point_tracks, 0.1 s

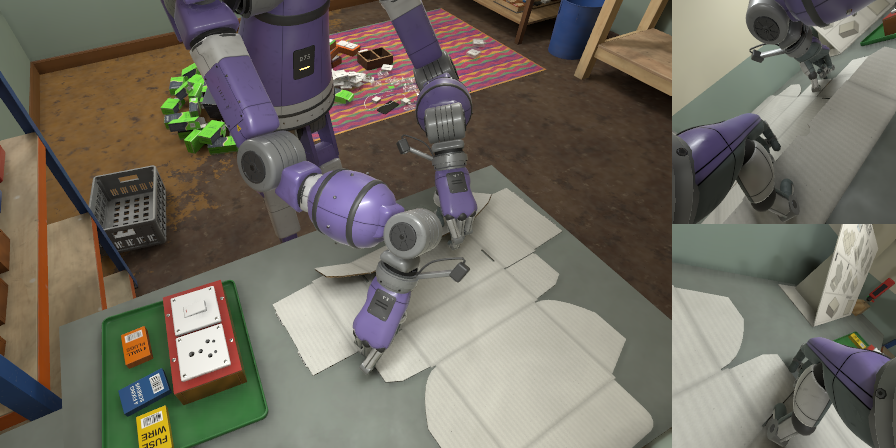R 81 209 718, 7 61 79, -57 68 -47, 33, tips 16 16 107, 15 85 109, 6 44 74, -10 40 66. L 218 27 842, 5 78 63, -15 -61 78, 29, tips 15 -17 106, 16 -78 108, 6 -44 74, -10 -41 66. Base. Camera 677, -3 -67 -74
0: (383.7, 315.0, 0.623)
1: (390.5, 333.7, 0.730)
2: (374.4, 359.2, 0.705)
3: (0.016, 0.016, 0.107)
4: (0.015, 0.085, 0.109)
5: (0.006, 0.044, 0.074)
6: (-0.010, 0.040, 0.066)
10: (451.6, 186.4, 0.767)
11: (440.2, 229.0, 0.861)
12: (448.8, 244.6, 0.823)
13: (0.015, -0.017, 0.106)
14: (0.016, -0.078, 0.108)
15: (0.006, -0.044, 0.074)
16: (-0.010, -0.041, 0.066)
base: (0.000, 0.000, 0.000)

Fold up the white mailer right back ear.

0: (386.8, 312.2, 0.608)
1: (392.9, 331.1, 0.714)
2: (382.0, 350.5, 0.697)
3: (0.016, 0.015, 0.107)
4: (0.017, 0.073, 0.107)
5: (0.006, 0.043, 0.074)
10: (451.0, 191.4, 0.776)
11: (439.5, 232.8, 0.870)
12: (448.5, 249.2, 0.830)
13: (0.017, -0.014, 0.107)
14: (0.016, -0.077, 0.108)
15: (0.006, -0.044, 0.075)
